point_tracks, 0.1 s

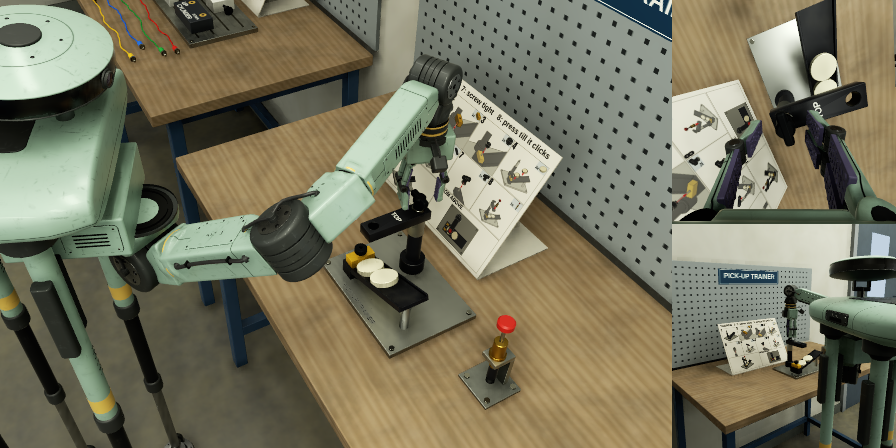R 160 -57 1261, -1 72 69, -99 11 -12, 55. Base. Camera 1037, 1 -73 -69
0: (426.6, 141.1, 1.178)
1: (439.6, 190.6, 1.265)
2: (400.7, 194.8, 1.256)
base: (0.000, 0.000, 0.000)

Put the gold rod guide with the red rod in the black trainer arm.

0: (427.6, 136.3, 1.153)
1: (442.0, 188.0, 1.238)
2: (403.4, 195.0, 1.224)
